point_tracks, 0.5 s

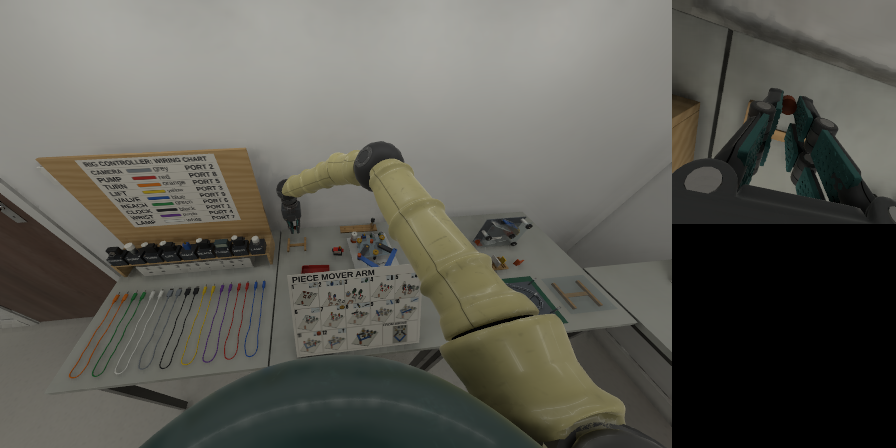R -197 17 1076, 0 67 74, 99 -9 8, 15. Base. Head -5 45. Camera 845, 0 -71 -71
0: (290.4, 208.6, 0.987)
1: (290.4, 226.8, 1.074)
2: (297.6, 226.2, 1.077)
base: (0.000, 0.000, 0.000)
head: (-0.089, 0.785)

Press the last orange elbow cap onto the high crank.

0: (311.5, 207.0, 0.938)
1: (311.1, 226.3, 1.025)
2: (315.4, 225.7, 1.028)
